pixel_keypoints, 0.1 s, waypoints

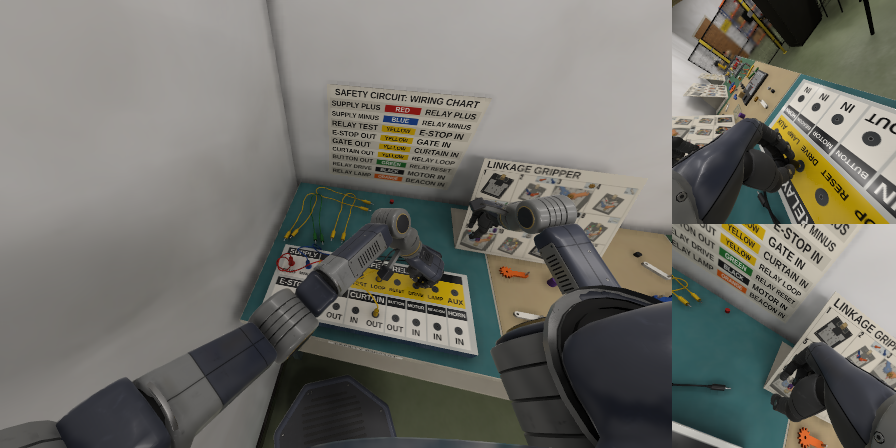R 387 17 689, -8 60 79, 25 -76 60, 12, tips 15 28 124, 15 66 126, 6 44 74, -10 40 66, -21 39 60. L 233 156 677, 8 53 85, -90 -33 29, 2, tips 15 -36 124, 24 -56 126, 6 -52 124, -10 -43 56, -22 -42 51. Base. Head -11 52. Camera 707, 0 -62 -78

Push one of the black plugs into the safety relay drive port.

R660465501635513504634503497t500499500i500499500m500500500r500499499l501500499 L592559506579582503584585507t500487495i497510497m499505497r500500500l501501501 B500500500 E500500
